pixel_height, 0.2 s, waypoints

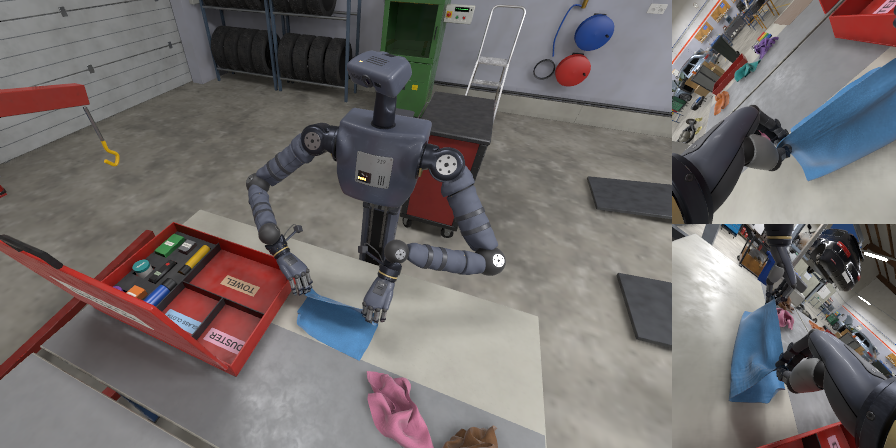R -98 883 646, 21 93 -29, 65 -36 -67, 0, tips 14 45 122, 21 57 126, 4 54 124, -13 50 122, -28 53 109. L 113 875 543, -3 100 -7, 51 7 86, 0, tips 15 -45 122, 21 -55 125, 4 -55 124, -13 -52 122, -28 -53 109. Base. Camera 982, 1 67 74, 100 -1 0

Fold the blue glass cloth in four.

R303291091501519500500t503513494i499489496m500498499r500500500l500500500 L367317102501500500500t502489495i499508496m500501500r500499500l500500500 B500500500
